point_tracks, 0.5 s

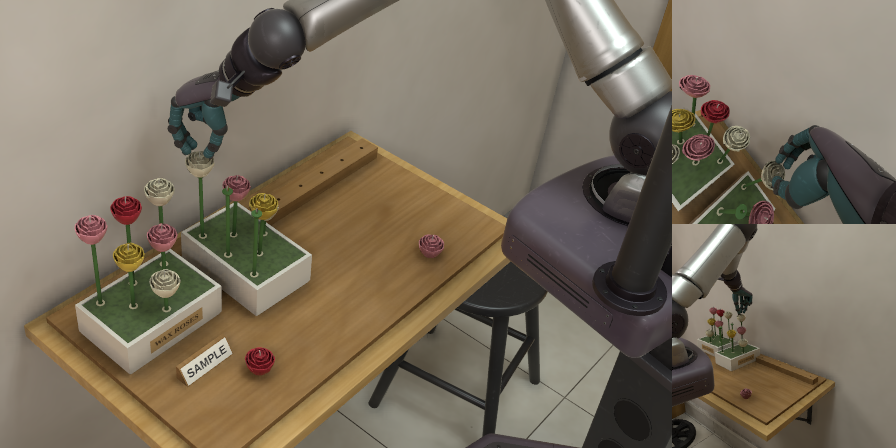R -202 -113 1386, -7 76 65, -91 -31 26, 17, tips 15 32 123, 23 64 125, 6 63 125, -10 40 65, -21 39 59. Base. Camera 1848, 7 -76 -65
0: (196.5, 76.5, 1.309)
1: (209.3, 150.0, 1.382)
2: (187.3, 142.8, 1.391)
3: (0.015, 0.032, 0.123)
4: (0.023, 0.064, 0.125)
5: (0.006, 0.063, 0.125)
6: (-0.010, 0.040, 0.065)
7: (-0.021, 0.039, 0.059)
base: (0.000, 0.000, 0.000)

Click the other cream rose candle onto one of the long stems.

0: (197.1, 78.2, 1.311)
1: (210.8, 151.9, 1.383)
2: (187.0, 144.0, 1.394)
3: (0.015, 0.029, 0.124)
4: (0.024, 0.064, 0.125)
5: (0.006, 0.065, 0.125)
6: (-0.010, 0.040, 0.066)
